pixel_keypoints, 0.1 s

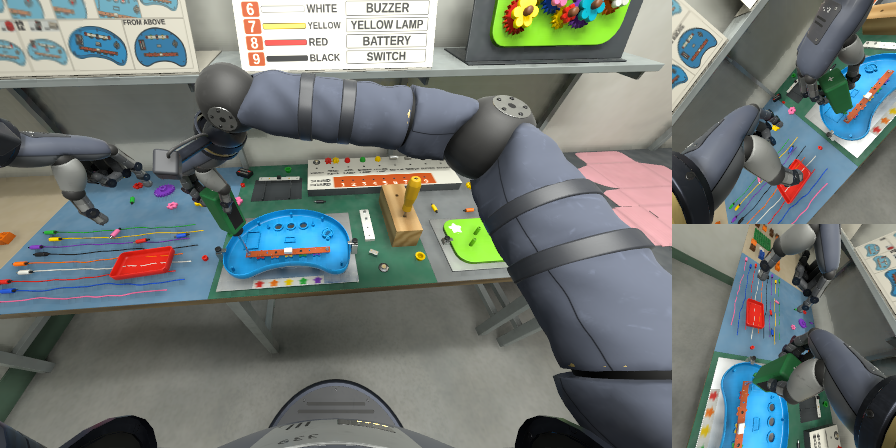R -228 -42 440, 1 62 79, -95 -25 20, 35, tips 21 22 124, 21 72 125, 4 71 125, -13 69 121, -28 67 109. L -361 -44 393, 0 66 75, -25 73 -64, 53, tips 15 -1 124, 15 -95 125, 6 -44 74, -10 -40 66, -22 -39 60. Base. Head 0 49. Camera 534, 0 -66 -75

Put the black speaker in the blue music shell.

R347379492389467498371460490t498541483i499472491m501487495r501495499l500500500 L226359500275477514302444488t500487485i500512489m500500500r500500499l500500500 B500500500 E500499
